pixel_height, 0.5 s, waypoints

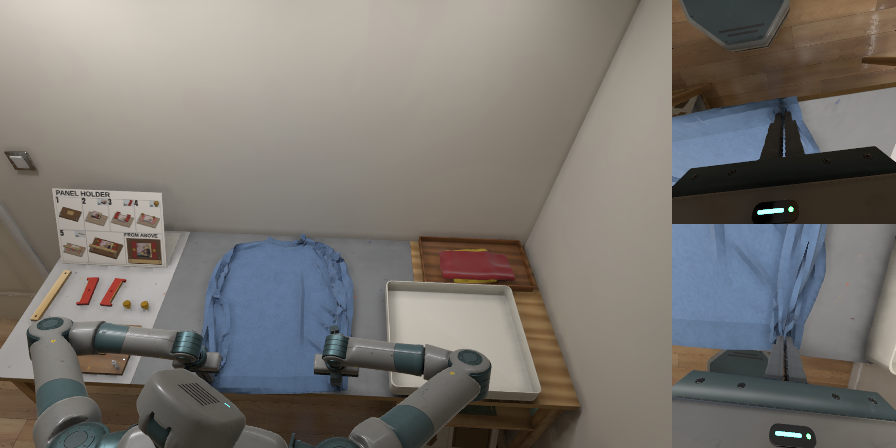R 22 1317 630, 1 99 14, 100 -1 -6, 3. L -380 1317 637, 1 99 14, -100 0 5, 5. Base. Camera 1349, 1 70 71, 100 -2 0

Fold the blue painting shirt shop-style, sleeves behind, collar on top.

R336381031500500500500 L208378031500500500498 B500500500
